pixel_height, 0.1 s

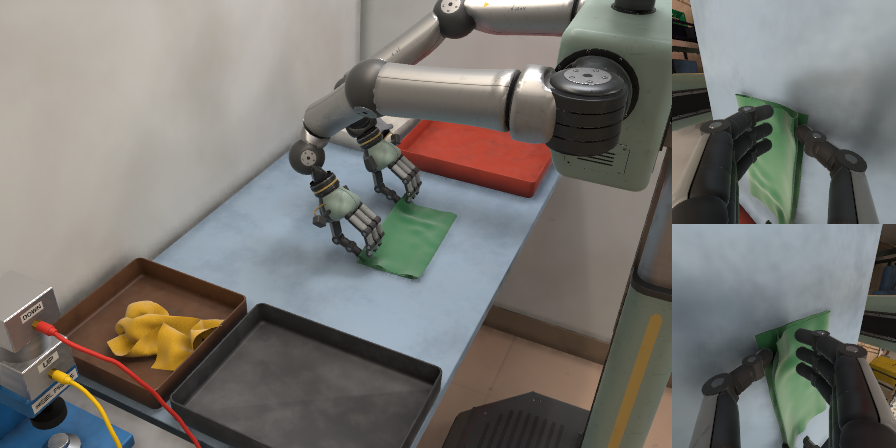R 163 896 1435, 52 81 -28, 71 -59 -38, 26, tips 0 -22 145, 23 21 147, 0 22 147, -23 21 147. L 61 897 1224, 53 80 -28, -71 60 38, 26, tips 0 22 145, 23 -21 146, 0 -21 147, -23 -21 147. Base. Camera 933, 0 56 83, 100 0 0

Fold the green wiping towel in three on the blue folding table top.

R398192040504500507501t500500500i500500500m500500500r500501500 L358243041503500506501t500500500i500500500m500500500r500500500 B500500500
